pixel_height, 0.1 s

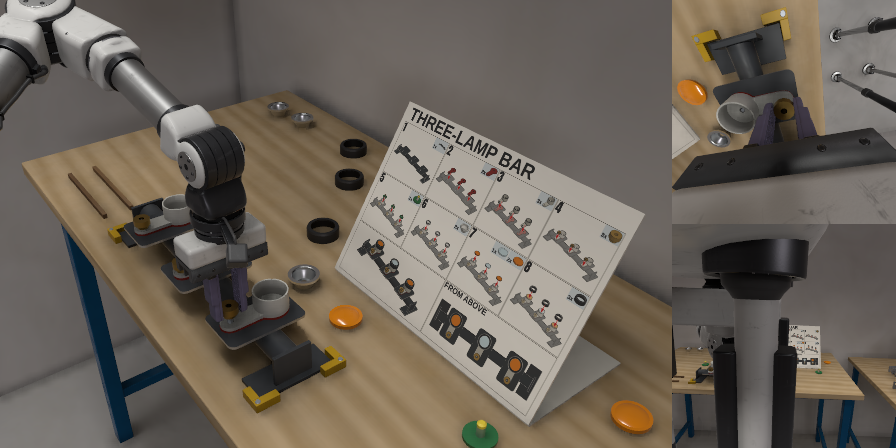R -152 619 757, 1 100 -3, -81 -1 -59, 26. Base. Camera 711, 0 54 84, 100 1 0

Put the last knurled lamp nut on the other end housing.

R228309086500500500474 B500500500
